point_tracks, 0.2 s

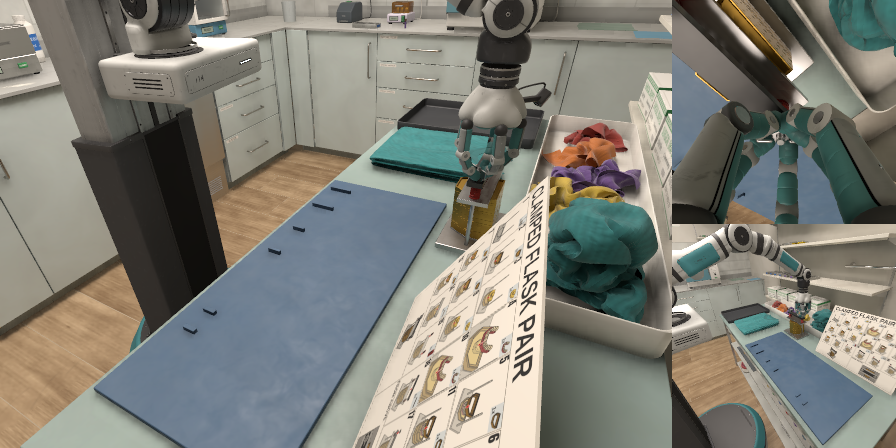R 260 -96 714, 3 84 54, -57 45 -68, 9, tips 0 -12 145, 7 -7 143, 10 0 142, -5 15 146, -18 0 146. Base. Camera 496, -4 -84 -54
0: (493.2, 101.7, 0.650)
1: (483.6, 166.5, 0.724)
2: (478.3, 172.4, 0.704)
3: (0.000, -0.012, 0.145)
4: (0.007, -0.007, 0.143)
5: (0.010, 0.000, 0.142)
6: (-0.005, 0.015, 0.146)
7: (-0.018, 0.000, 0.146)
base: (0.000, 0.000, 0.000)

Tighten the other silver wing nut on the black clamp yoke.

0: (493.1, 101.7, 0.650)
1: (483.2, 167.3, 0.721)
2: (479.3, 171.4, 0.708)
3: (0.001, 0.004, 0.134)
4: (-0.012, 0.004, 0.127)
5: (-0.011, 0.004, 0.135)
6: (-0.001, -0.017, 0.126)
7: (0.017, -0.012, 0.124)
